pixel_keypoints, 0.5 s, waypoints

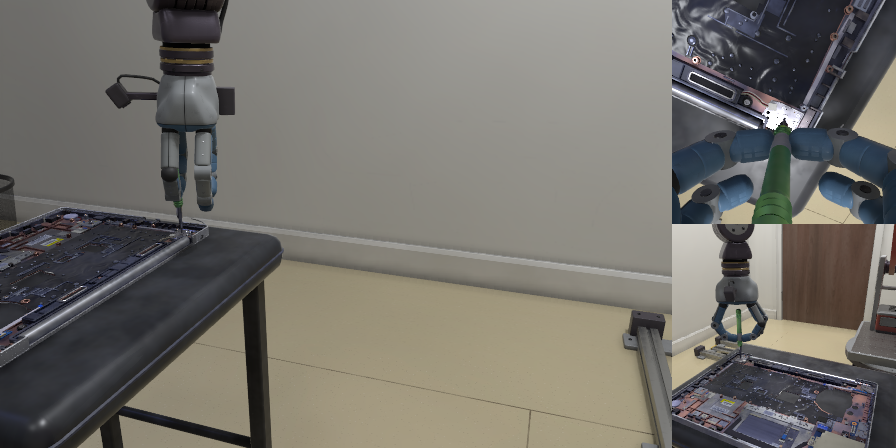R -175 -31 739, -4 94 33, -13 -33 94, 6, tips 18 -12 130, 18 10 130, -18 31 140, -18 -29 139. Camera 751, 0 -94 -34

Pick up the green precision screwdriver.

R343312497358463503360457495t500506497i500490495m500499500r500500500
